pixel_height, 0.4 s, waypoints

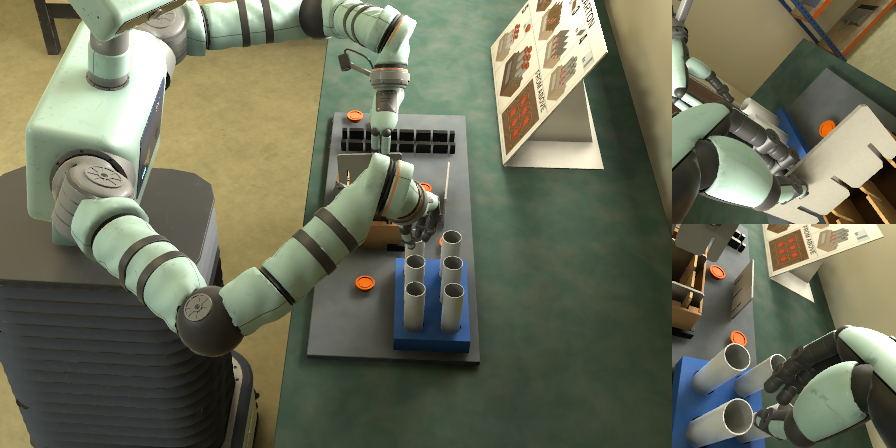R 107 972 1007, 0 100 0, 66 0 75, 13, tips 13 27 104, 20 52 106, 5 52 105. L 59 975 1209, 0 100 -7, 4 7 100, 0, tips 12 -34 105, 20 -45 106, 5 -45 106. Base. Camera 1146, -1 68 73, 100 2 0

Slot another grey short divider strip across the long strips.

R416237173500500500501t500500500i500500500m500500500 L379161159500503500500t500491497i499505498m500506497 B500500500
